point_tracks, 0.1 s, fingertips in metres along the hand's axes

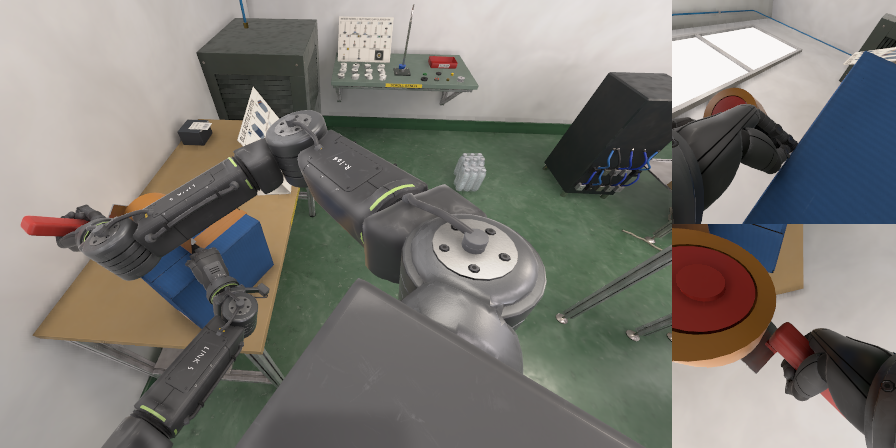R -452 -26 494, -57 -73 38, -63 68 36, 0, tips 1 41 93, 16 31 74, 5 28 66, -7 23 67, -17 29 73. L -316 85 654, -64 0 77, 25 95 21, 0, tips 12 -42 98, 22 -42 106, 3 -40 104, -10 -38 102, -24 -40 92. Base. Head -55 50. Camera 791, 0 -64 -77
0: (104.4, 260.1, 0.448)
1: (89.6, 205.1, 0.490)
2: (86.3, 212.8, 0.497)
3 thumb: (0.001, 0.041, 0.093)
4 index: (0.016, 0.031, 0.074)
5 middle: (0.005, 0.028, 0.066)
6 ring: (-0.007, 0.023, 0.067)
7 little: (-0.017, 0.029, 0.073)
10: (219.9, 263.8, 0.562)
11: (205.9, 261.8, 0.656)
12: (203.0, 254.2, 0.652)
13 thumb: (0.012, -0.042, 0.098)
14 index: (0.022, -0.042, 0.106)
15 middle: (0.003, -0.040, 0.104)
16 ring: (-0.010, -0.038, 0.102)
17 little: (-0.024, -0.040, 0.092)
base: (0.000, 0.000, 0.000)
head: (-0.964, 0.871)

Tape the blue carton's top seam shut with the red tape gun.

0: (87.1, 277.3, 0.438)
1: (73.0, 219.1, 0.478)
2: (69.8, 226.7, 0.486)
3 thumb: (0.007, 0.065, 0.079)
4 index: (0.015, 0.025, 0.068)
5 middle: (0.004, 0.025, 0.063)
6 ring: (-0.006, 0.021, 0.063)
7 little: (-0.013, 0.024, 0.067)
10: (220.2, 264.0, 0.565)
11: (206.4, 262.2, 0.660)
12: (203.6, 254.6, 0.656)
13 thumb: (0.009, -0.036, 0.100)
14 index: (0.021, -0.040, 0.105)
15 middle: (0.004, -0.042, 0.105)
17 little: (-0.023, -0.039, 0.092)
